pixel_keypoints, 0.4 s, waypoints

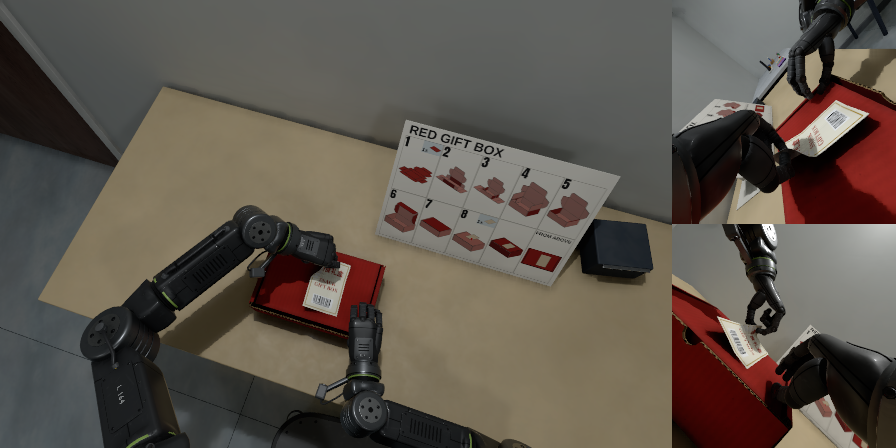R 43 189 938, 2 -29 96, 3 -96 -29, 11, tips 13 29 103, 18 53 105, 3 53 105, -10 54 102, -23 55 92. L -19 86 969, 24 32 92, -94 -13 30, 0, tips 14 -34 90, 16 -42 92, 5 -38 53, -9 -36 47, -18 -35 43. Base. Camera 1027, 0 -39 -92

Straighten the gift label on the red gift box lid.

R521683508519656511521616503t499472503i500499500r500499500l500499500 L476530517485558513497561511t503488493i503511492m500501501r500500500l500501500 B500500500
